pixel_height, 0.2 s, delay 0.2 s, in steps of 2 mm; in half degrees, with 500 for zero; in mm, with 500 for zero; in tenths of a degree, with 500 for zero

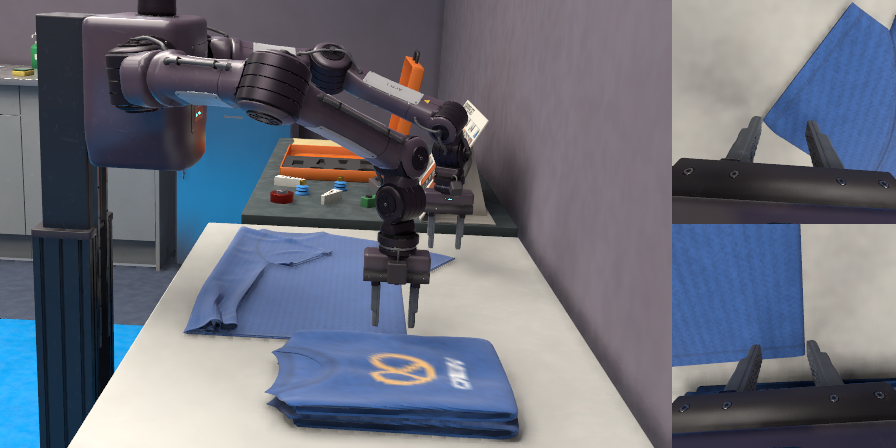R 123 548 1451, 0 100 0, 100 0 -3, 50. L 269 547 1947, 0 100 0, -100 0 3, 50. Base. Camera 1387, 1 26 97, 100 -4 0

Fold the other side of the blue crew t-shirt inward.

R390321417 L441244417 B500500500
